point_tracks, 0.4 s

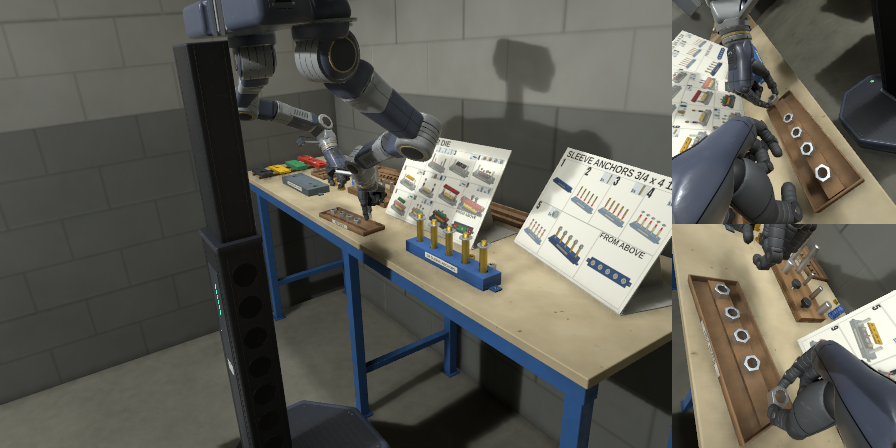R 105 -32 1575, 9 93 35, 30 -36 88, 11, tips 16 28 124, 16 63 125, 7 45 65, -10 41 58, -21 40 53. L 4 -129 1728, 8 93 36, -49 -28 83, 19, tips 17 -23 107, 17 -71 108, 6 -43 74, -10 -40 66, -21 -39 59. Base. Camera 595, -8 -93 -35
0: (364.8, 177.7, 1.533)
1: (366.1, 214.8, 1.562)
2: (368.4, 211.5, 1.589)
3: (0.016, 0.028, 0.124)
4: (0.016, 0.063, 0.125)
5: (0.007, 0.045, 0.065)
6: (-0.010, 0.041, 0.058)
7: (-0.021, 0.040, 0.053)
10: (333.4, 154.3, 1.685)
11: (333.5, 186.0, 1.744)
12: (338.9, 188.3, 1.711)
13: (0.017, -0.023, 0.107)
14: (0.017, -0.071, 0.108)
15: (0.006, -0.043, 0.074)
16: (-0.010, -0.040, 0.066)
17: (-0.021, -0.039, 0.059)
base: (0.000, 0.000, 0.000)

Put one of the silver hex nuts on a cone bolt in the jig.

0: (365.4, 168.3, 1.517)
1: (367.9, 205.3, 1.550)
2: (367.9, 203.3, 1.568)
3: (0.016, 0.034, 0.123)
4: (0.016, 0.057, 0.124)
6: (-0.010, 0.042, 0.058)
14: (0.016, -0.071, 0.107)
15: (0.006, -0.043, 0.073)
16: (-0.010, -0.040, 0.065)
